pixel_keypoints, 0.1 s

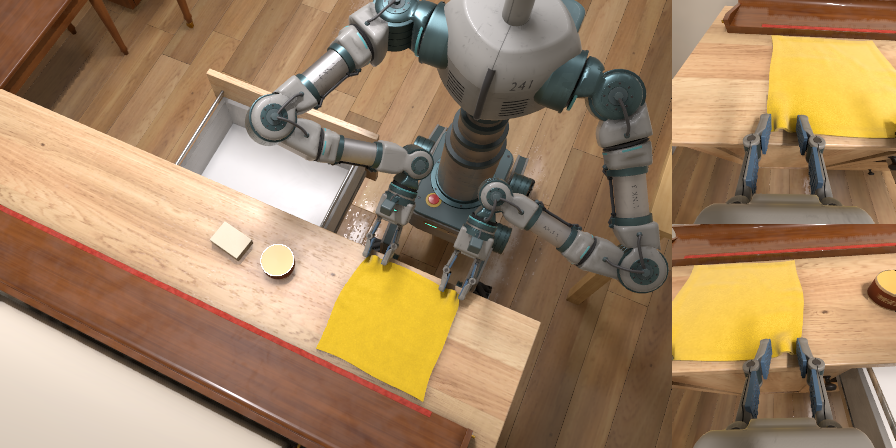R 91 66 1362, -35 91 21, -89 -40 21, 32. L 253 138 1326, -35 91 22, -90 -39 20, 33. Base. Camera 2112, -5 -37 -93

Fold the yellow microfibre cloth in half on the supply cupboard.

R559470502548550504530538502 L638521502606590502625603503 B500500500
